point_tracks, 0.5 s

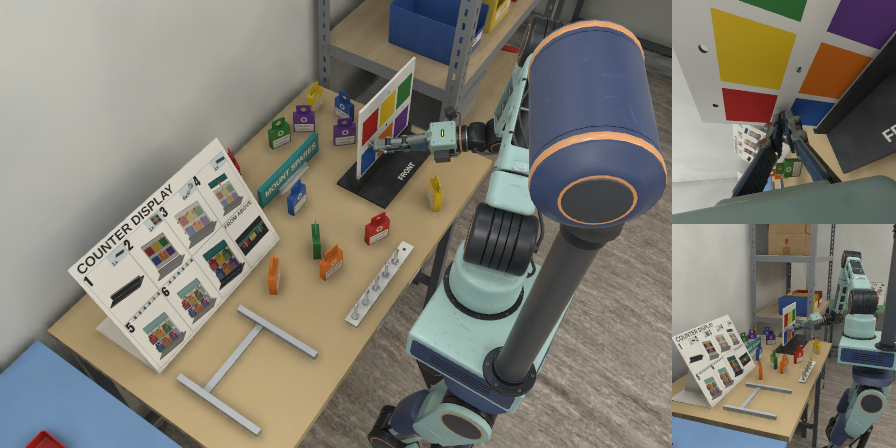R 113 -193 1499, -96 5 27, 27 23 93, 6. Base. Camera 2018, 0 -62 -79
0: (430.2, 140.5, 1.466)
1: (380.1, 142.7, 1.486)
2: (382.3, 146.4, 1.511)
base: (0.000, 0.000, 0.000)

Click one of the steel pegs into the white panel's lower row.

0: (426.3, 137.5, 1.449)
1: (377.5, 143.0, 1.489)
2: (380.3, 143.6, 1.507)
